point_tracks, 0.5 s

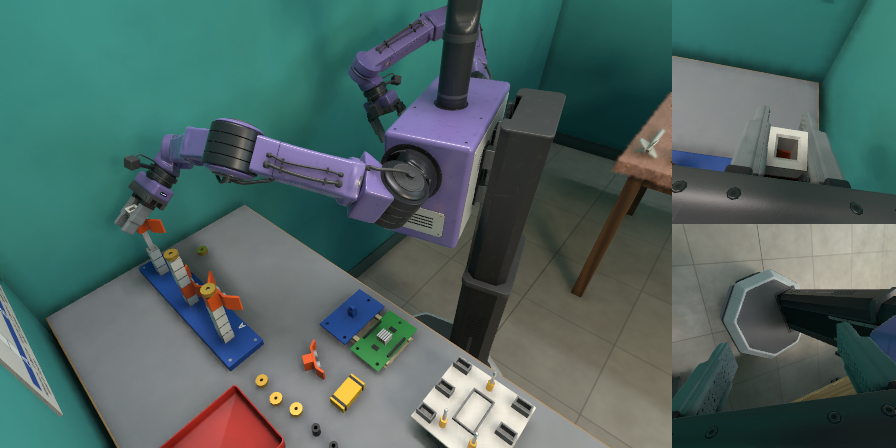R 180 -271 1187, 48 80 37, 65 -3 -76, 94. L -485 2 912, -55 83 -9, -72 -42 56, 28. Base. Camera 758, -6 -76 -64
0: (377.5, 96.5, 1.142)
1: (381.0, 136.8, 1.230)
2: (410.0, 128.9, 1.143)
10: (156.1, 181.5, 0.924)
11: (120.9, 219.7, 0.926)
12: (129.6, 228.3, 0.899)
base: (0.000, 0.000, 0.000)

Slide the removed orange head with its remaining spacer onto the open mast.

0: (377.5, 96.5, 1.142)
1: (381.0, 136.8, 1.230)
2: (410.0, 129.0, 1.143)
10: (162.5, 196.5, 0.952)
11: (130.8, 236.1, 0.946)
12: (134.4, 239.7, 0.935)
